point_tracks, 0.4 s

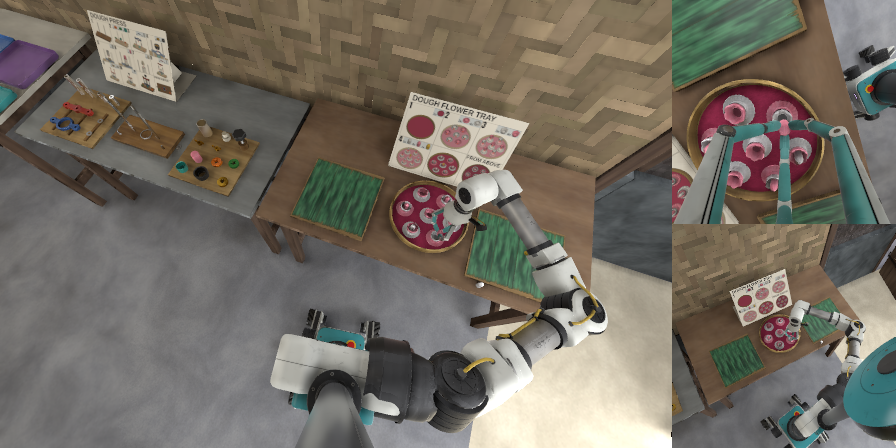R 375 26 1065, 0 39 92, -96 26 -11, 13, tips 0 -12 200, 11 8 201, -11 8 201. Base. Camera 1078, -1 -39 -92
0: (452.1, 216.5, 0.955)
1: (444.3, 229.1, 1.067)
2: (435.9, 231.6, 1.063)
3: (0.000, -0.012, 0.200)
4: (0.011, 0.008, 0.201)
5: (-0.011, 0.008, 0.201)
base: (0.000, 0.000, 0.000)

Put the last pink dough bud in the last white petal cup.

0: (449.4, 218.5, 0.980)
1: (440.4, 231.0, 1.091)
2: (435.4, 232.5, 1.089)
3: (0.000, -0.005, 0.199)
4: (0.005, 0.003, 0.199)
5: (-0.004, 0.003, 0.199)
